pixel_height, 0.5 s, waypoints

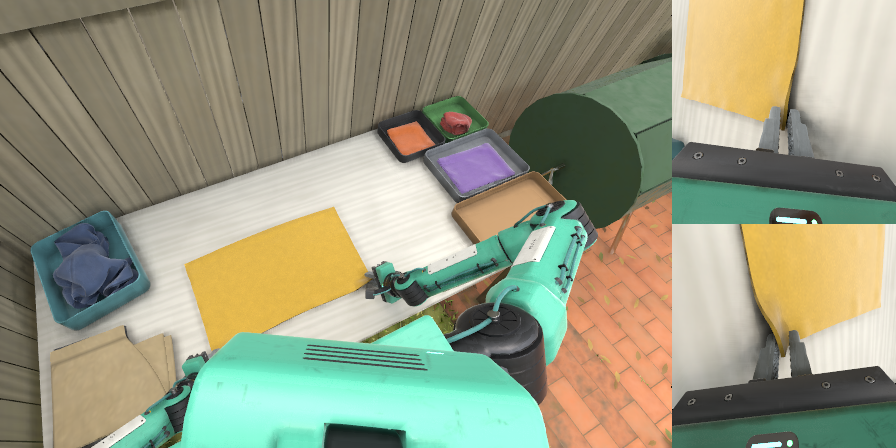R 128 1043 457, -43 77 48, -34 -63 70, 13. L -310 1045 220, 8 72 69, 34 63 -70, 10. Base. Camera 1067, 2 85 53, 100 -2 0

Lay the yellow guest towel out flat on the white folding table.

R370278029500500500513 L216356028500500500515 B500500500
